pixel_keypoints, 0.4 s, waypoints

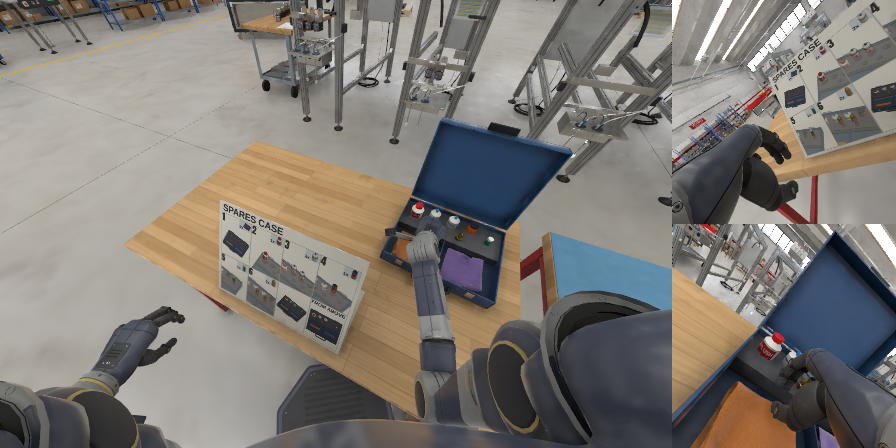R 304 34 793, 20 31 93, 47 -86 19, 21, tips 15 29 124, 24 65 125, 6 65 125, -10 40 66, -21 39 60. L -369 244 510, 3 23 97, -7 97 -22, 31, tips 15 -24 124, 23 -69 125, 7 -70 125, -10 -40 66, -21 -39 59. Base. Head -8 52. Camera 690, 0 -62 -79

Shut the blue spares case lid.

R590495505582519505587499505t500499500i500500500m500500500l500500500 L288682500335679498341638501t500500500i500500500m500500499r500500500l500500500 B500500500 E500500
